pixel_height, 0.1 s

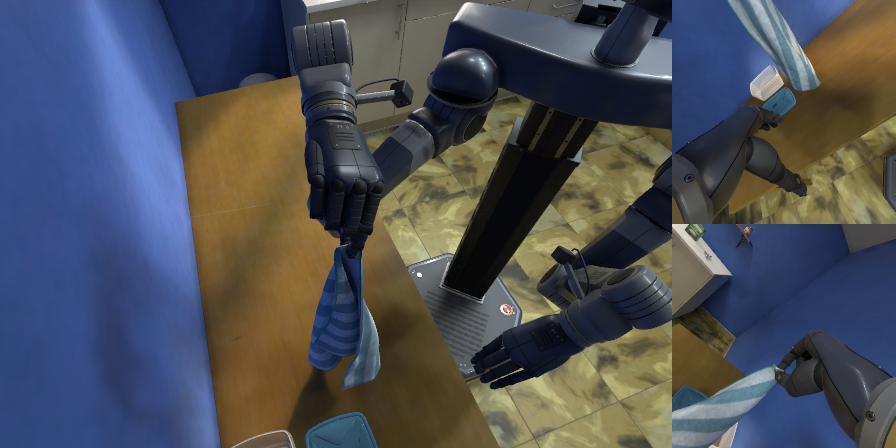R 5 357 226, -11 82 -56, 32 -50 -80, 0, tips 16 41 123, 16 54 124, 6 45 63, -10 43 56, -22 42 51. L 292 684 194, 0 100 0, 96 0 27, 96, tips 15 12 123, 21 -106 124, 4 -106 125, -13 -107 122, -28 -104 102. Camera 906, -2 81 58, 100 3 0

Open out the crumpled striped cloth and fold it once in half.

R354237549509487506500t502523489i505477488m500500500r500500500l501499500 L506353222
